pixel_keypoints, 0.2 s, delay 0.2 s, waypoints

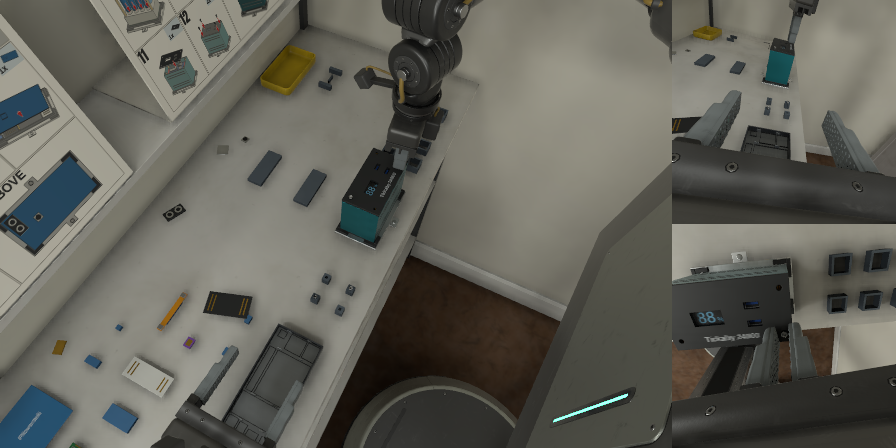R 111 -112 790, -2 50 86, 33 -81 48, 12. L -93 188 586, 45 -68 58, 89 40 -22, 84. Base. Camera 1585, 2 -51 -86

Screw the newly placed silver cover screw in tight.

R576324501562410500567389500 L368858500 B500500501
